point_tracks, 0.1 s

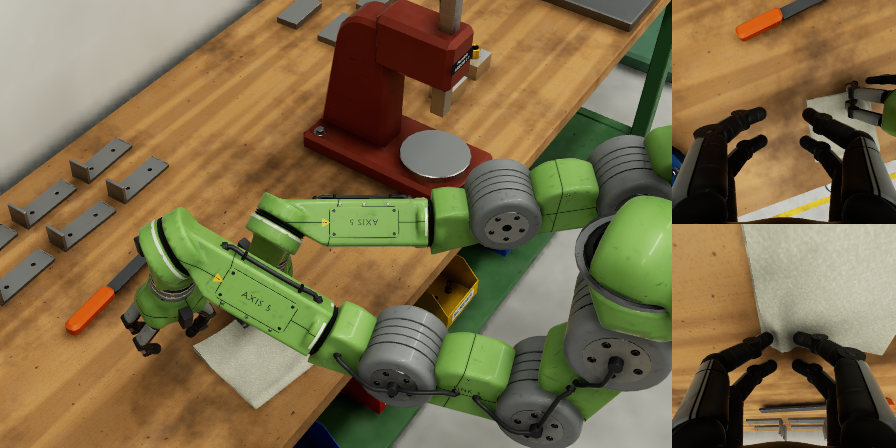R -134 126 1650, -22 50 83, -68 54 -51, 21, tips 18 -19 146, 18 18 145, -18 17 146, -18 -17 146. L -239 148 1472, -18 48 86, 84 -38 39, 39, tips 18 28 147, 18 -28 146, -18 -28 146, -18 28 146. Camera 1287, 2 -70 -71
0: (263.0, 267.0, 1.550)
1: (259.6, 295.0, 1.660)
2: (241.1, 309.9, 1.640)
3: (0.018, -0.019, 0.146)
4: (0.018, 0.018, 0.145)
5: (-0.018, 0.017, 0.146)
6: (-0.018, -0.017, 0.146)
10: (170.4, 291.2, 1.370)
11: (185.4, 318.5, 1.484)
12: (147.6, 336.0, 1.461)
13: (0.018, 0.028, 0.147)
14: (0.018, -0.028, 0.146)
15: (-0.018, -0.028, 0.146)
16: (-0.018, 0.028, 0.146)

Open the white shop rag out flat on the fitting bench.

0: (259.4, 269.8, 1.548)
1: (259.3, 294.9, 1.661)
2: (240.5, 311.1, 1.641)
4: (0.018, 0.019, 0.146)
5: (-0.018, 0.018, 0.146)
10: (170.2, 291.3, 1.370)
11: (185.3, 318.5, 1.484)
12: (147.3, 336.1, 1.461)
